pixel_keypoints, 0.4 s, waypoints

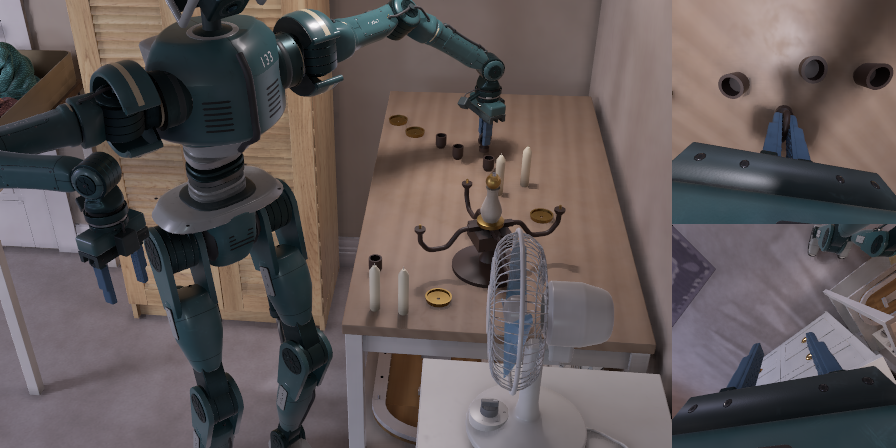R -355 104 1442, 10 86 49, 58 -45 68, 60. L 401 -228 2298, 3 84 54, -38 -49 78, 7. Base. Camera 1940, -3 -84 -54

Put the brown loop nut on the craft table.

R274499499273608500308573500 L649318503645376501648381504 B500500500
